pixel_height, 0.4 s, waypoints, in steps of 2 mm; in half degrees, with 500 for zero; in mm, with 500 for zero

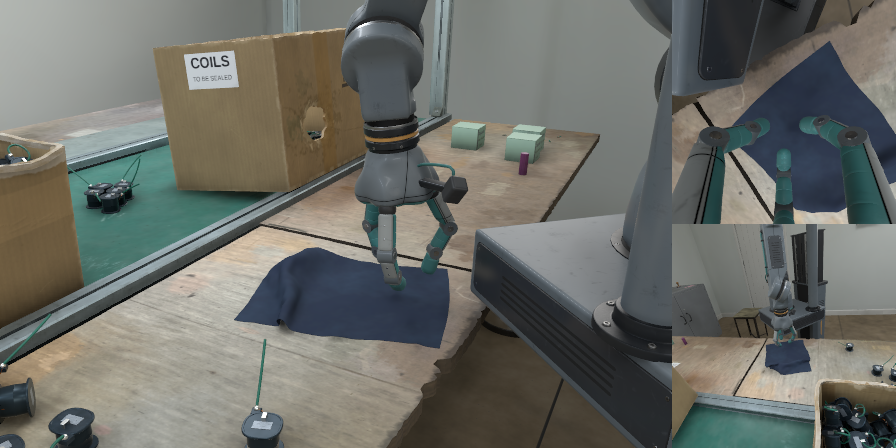R 84 312 668, 14 99 2, -98 14 -12, 40, tips 0 -27 147, 25 14 147, -24 14 147. Camera 1115, 0 36 93, 100 0 0

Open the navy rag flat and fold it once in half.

R320272402500525510469t500509497i488494496m511494495
